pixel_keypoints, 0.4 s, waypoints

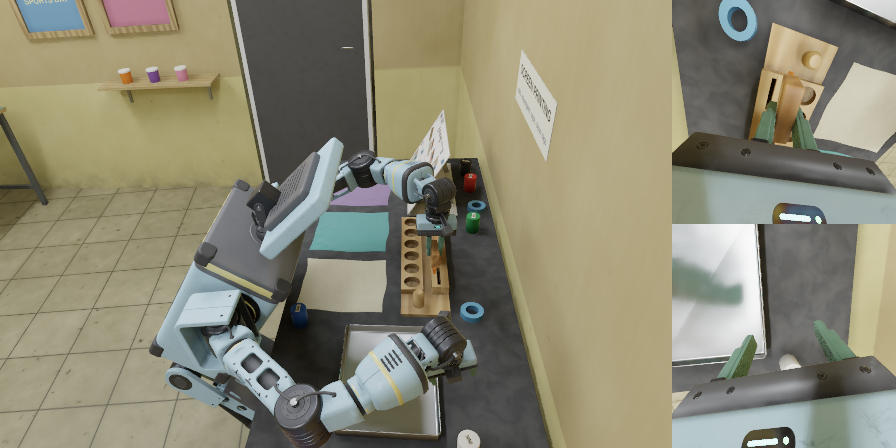R 270 349 1123, 28 58 77, 95 -29 -12, 81. L 297 82 1469, 5 82 56, -100 1 8, 21. Base. Camera 1112, -9 -81 -58

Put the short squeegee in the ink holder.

R621718482599757478648757468 L602497526597543526604543526
